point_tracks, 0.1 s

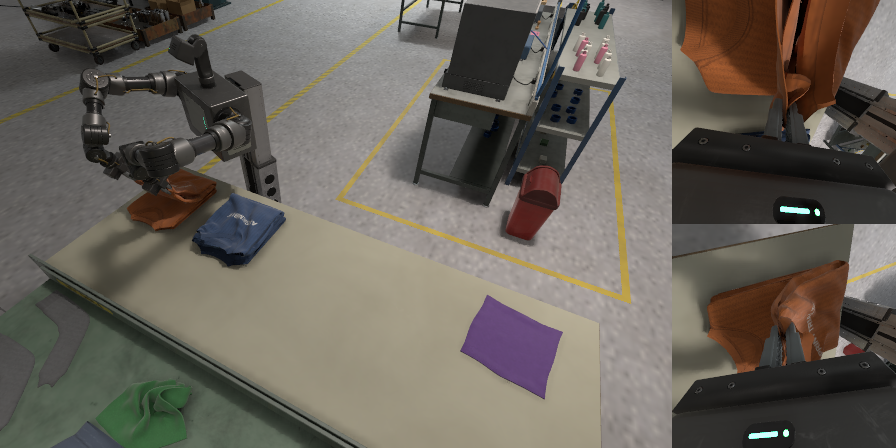R -923 -215 1616, 27 39 88, 38 -88 27, 8. L -735 -147 1555, 12 34 93, 41 -87 26, 7. Base. Camera 2016, 2 -70 -72
0: (111.7, 161.7, 1.510)
1: (131.8, 178.5, 1.612)
2: (135.0, 173.4, 1.620)
10: (151.6, 177.1, 1.443)
11: (169.6, 187.0, 1.559)
12: (166.4, 192.2, 1.552)
base: (0.000, 0.000, 0.000)

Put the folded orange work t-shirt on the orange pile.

0: (111.7, 167.7, 1.518)
1: (132.1, 183.3, 1.621)
2: (134.9, 178.6, 1.627)
10: (150.7, 183.8, 1.450)
11: (169.1, 192.5, 1.566)
12: (166.0, 197.7, 1.560)
base: (0.000, 0.000, 0.001)
